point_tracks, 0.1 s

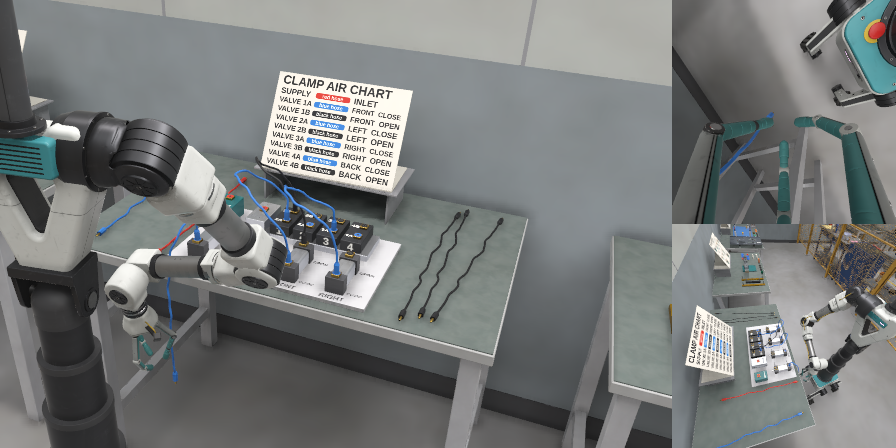R -477 353 1750, 4 72 70, -97 20 -15, 37, tips 0 -25 200, 22 12 199, -21 12 200. Base. Camera 1803, 5 -87 -48
0: (143.0, 329.4, 1.666)
1: (164.8, 354.5, 1.754)
2: (143.2, 359.4, 1.745)
3: (0.000, -0.025, 0.200)
4: (0.022, 0.012, 0.199)
5: (-0.021, 0.012, 0.200)
base: (0.000, 0.000, 0.000)

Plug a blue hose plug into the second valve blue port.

0: (148.2, 340.6, 1.702)
1: (169.8, 364.0, 1.791)
2: (148.7, 368.4, 1.784)
4: (0.022, 0.012, 0.200)
